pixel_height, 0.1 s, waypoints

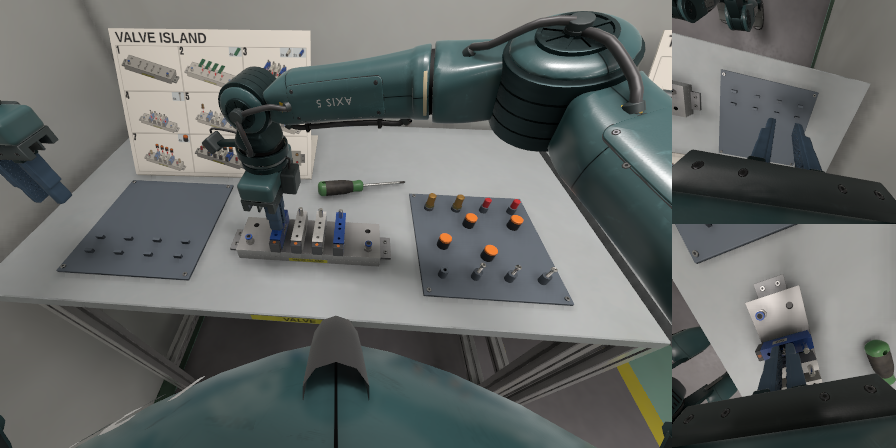R -102 365 338, -1 100 0, 14 0 99, 7. L -410 274 307, 0 100 0, -100 0 7, 24. Base. Head 0 48. Camera 430, 0 74 67, 100 0 0

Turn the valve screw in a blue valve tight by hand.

R276219063499601499493 L047192155 B500500500 E498499
